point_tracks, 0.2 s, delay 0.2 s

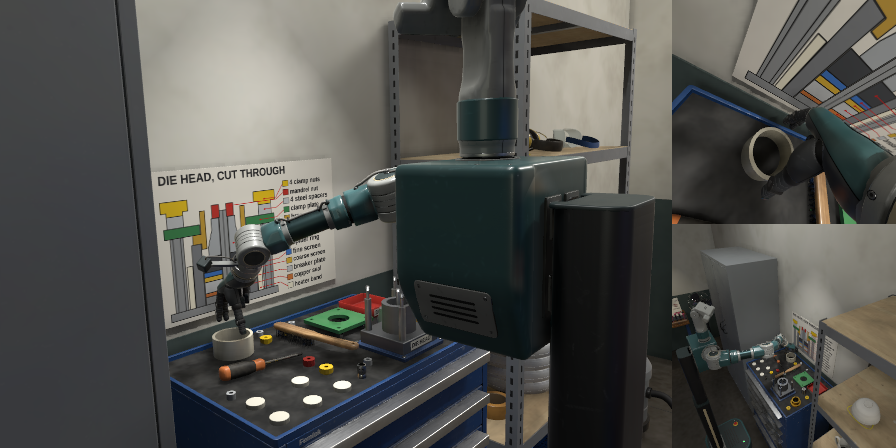R -241 229 1260, 4 99 16, -55 -11 82, 96, tips 15 -12 123, 24 105 124, 6 105 126, -10 40 66, -21 39 59. Base. Camera 496, -4 -99 -16
0: (227.6, 271.3, 1.240)
1: (241.5, 328.4, 1.212)
2: (221.7, 315.1, 1.308)
3: (0.015, -0.012, 0.123)
4: (0.024, 0.105, 0.124)
5: (0.006, 0.105, 0.126)
6: (-0.010, 0.040, 0.066)
7: (-0.021, 0.039, 0.059)
base: (0.000, 0.000, 0.000)

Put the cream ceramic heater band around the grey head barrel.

0: (227.1, 274.5, 1.243)
1: (240.9, 331.5, 1.215)
2: (221.2, 318.1, 1.310)
4: (0.024, 0.105, 0.125)
5: (0.006, 0.106, 0.126)
6: (-0.010, 0.040, 0.065)
